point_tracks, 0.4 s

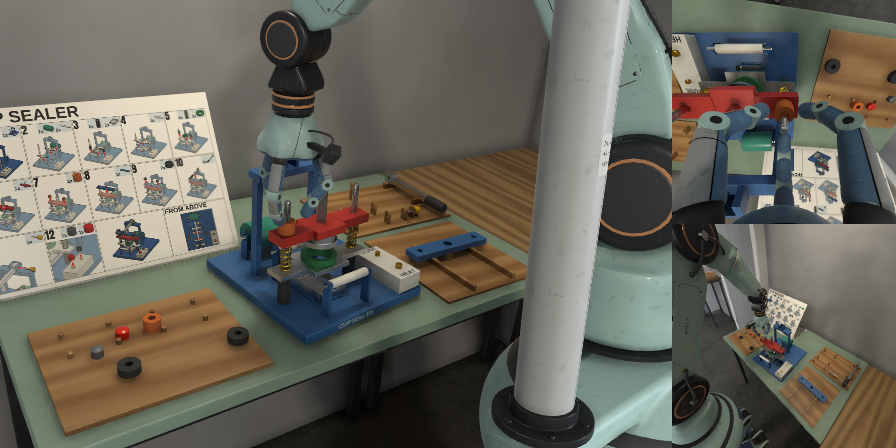R -73 -22 947, -8 90 43, -98 1 -21, 39, tips 0 -27 146, 24 14 147, -24 14 146. Base. Camera 571, 7 -90 -43
0: (290.4, 131.1, 0.895)
1: (305.8, 208.1, 0.953)
2: (266.8, 208.4, 0.941)
3: (0.000, -0.027, 0.146)
4: (0.024, 0.014, 0.147)
5: (-0.024, 0.014, 0.146)
base: (0.000, 0.000, 0.000)

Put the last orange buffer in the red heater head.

0: (292.2, 103.6, 0.879)
1: (307.9, 183.7, 0.936)
2: (268.2, 183.7, 0.924)
4: (0.023, 0.014, 0.147)
